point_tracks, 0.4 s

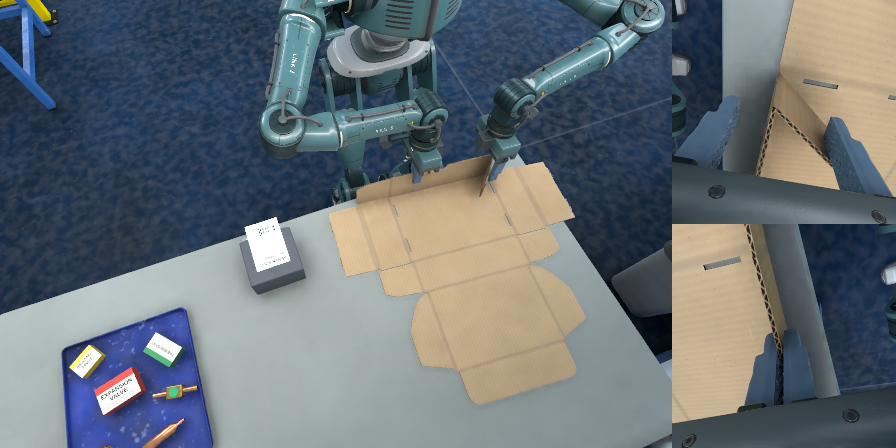R 199 -117 949, 4 54 84, -26 -81 53, 3. L 377 -150 963, 5 52 85, 26 82 -52, 69. Base. Camera 876, -1 -42 -91
0: (422.1, 141.3, 0.848)
1: (416.7, 179.3, 0.943)
2: (413.3, 172.5, 0.955)
10: (499.4, 128.7, 0.861)
11: (492.7, 176.9, 0.940)
12: (476.5, 150.9, 0.986)
base: (0.000, 0.000, 0.000)

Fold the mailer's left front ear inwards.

0: (421.8, 141.8, 0.850)
1: (416.0, 179.0, 0.946)
2: (413.0, 173.0, 0.957)
10: (493.1, 128.7, 0.862)
11: (481.2, 168.1, 0.956)
12: (475.6, 159.0, 0.972)
